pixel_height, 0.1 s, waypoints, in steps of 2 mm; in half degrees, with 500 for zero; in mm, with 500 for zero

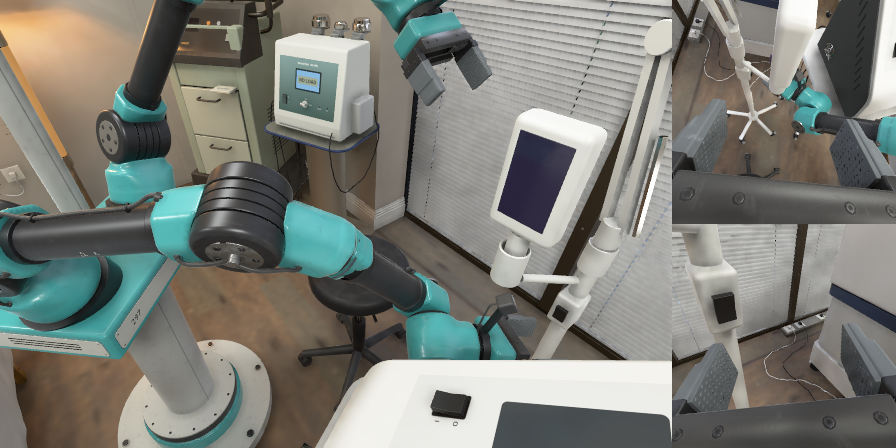R 328 566 360, 100 10 1, 3 -26 -97, 94. L 173 187 564, 45 64 -63, -81 0 -58, 94. Camera 1393, -2 62 78, 100 4 0

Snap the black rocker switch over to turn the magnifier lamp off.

R551347413500500500500 L455083603500500500500
